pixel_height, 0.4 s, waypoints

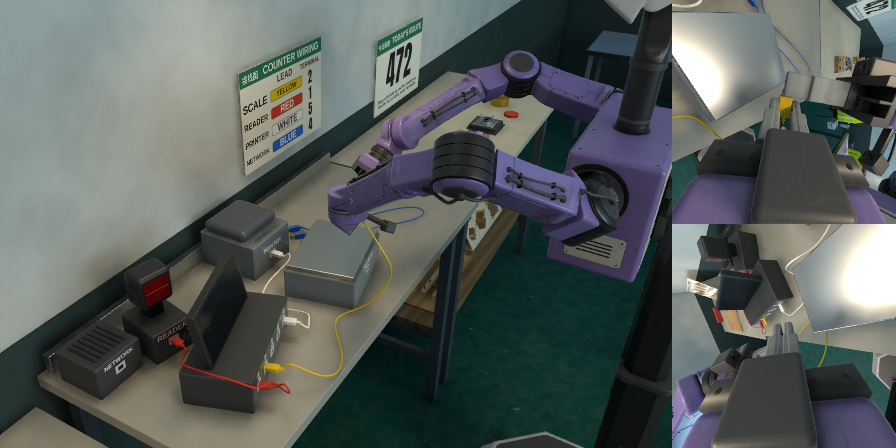R 33 751 1316, -59 69 -43, 39 70 59, 3. L 54 762 1287, 12 60 79, 59 -68 43, 16. Base. Camera 992, 1 52 85, 100 -1 0

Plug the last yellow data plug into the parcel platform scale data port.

R347205240500499500517 L355215230500500500484 B500500500
